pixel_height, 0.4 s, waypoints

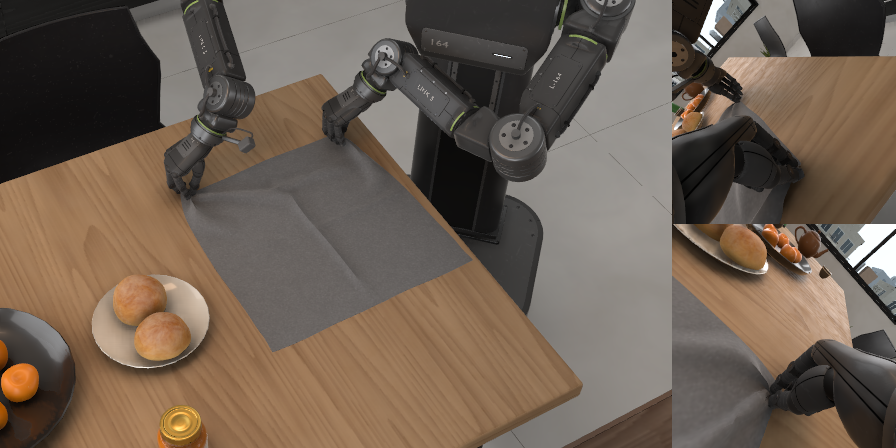R -206 1477 1397, 0 100 0, -86 0 -52, 0, tips 13 31 106, 18 43 106, 2 41 106, -10 39 102, -23 40 92. L 65 1477 1561, 0 100 0, 96 0 29, 0, tips 13 -34 106, 19 -45 106, 4 -41 106, -10 -38 103, -23 -40 92. Camera 1490, 3 74 67, 100 -4 0

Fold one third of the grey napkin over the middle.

R188183040507482509500t502518494i499490497m501495498r500501500l500500500 L339126039515500508501t501483494i499510496m500504498r500499500l500500500
